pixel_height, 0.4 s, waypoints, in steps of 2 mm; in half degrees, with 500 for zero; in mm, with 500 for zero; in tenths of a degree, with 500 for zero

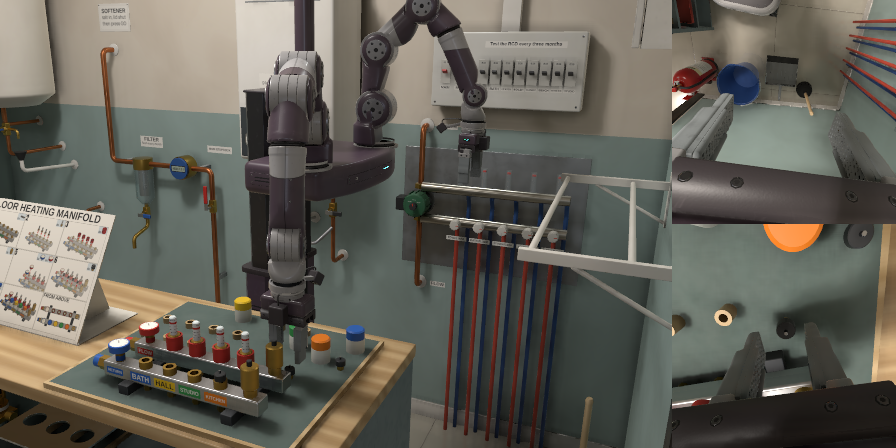R -90 578 1092, 0 100 0, 90 0 -44, 40. L 378 351 1711, 0 100 0, 50 0 87, 94. Base. Camera 1505, 0 28 96, 100 0 0

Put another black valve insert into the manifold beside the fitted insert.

R288365450 L469175577 B500500500
